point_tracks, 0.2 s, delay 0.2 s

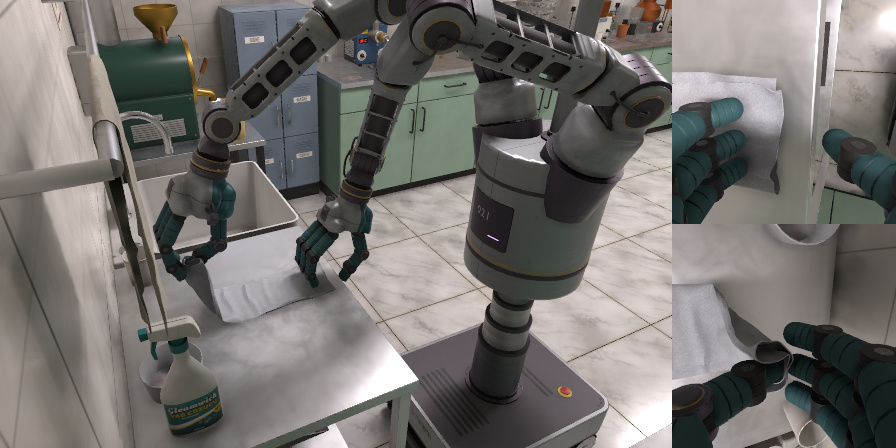R -358 91 1137, -33 88 35, -84 -11 -53, 0, tips 0 -15 230, 37 12 233, 0 14 234, -37 13 234. L -24 137 1365, -30 88 36, 85 8 51, 83, tips 0 57 232, 37 -55 234, 0 -55 234, -37 -55 234. Camera 1695, 0 -86 -52
0: (195.3, 216.6, 1.095)
1: (187.9, 261.6, 1.142)
2: (179.2, 261.0, 1.132)
3: (0.000, -0.015, 0.230)
4: (0.037, 0.012, 0.233)
5: (0.000, 0.014, 0.234)
6: (-0.037, 0.013, 0.234)
10: (339.6, 234.2, 1.322)
11: (342.1, 271.6, 1.392)
12: (310.7, 270.5, 1.339)
13: (0.000, 0.057, 0.232)
14: (0.037, -0.055, 0.234)
15: (0.000, -0.055, 0.234)
16: (-0.037, -0.055, 0.234)

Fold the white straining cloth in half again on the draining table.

0: (197.8, 216.1, 1.097)
1: (190.2, 261.1, 1.144)
2: (181.8, 260.5, 1.134)
3: (0.000, -0.014, 0.230)
4: (0.037, 0.013, 0.234)
5: (0.000, 0.011, 0.233)
6: (-0.037, 0.014, 0.234)
10: (339.1, 234.6, 1.322)
11: (341.7, 271.8, 1.392)
12: (311.2, 271.2, 1.340)
13: (0.000, 0.055, 0.232)
14: (0.037, -0.053, 0.234)
15: (0.000, -0.054, 0.234)
16: (-0.037, -0.054, 0.234)
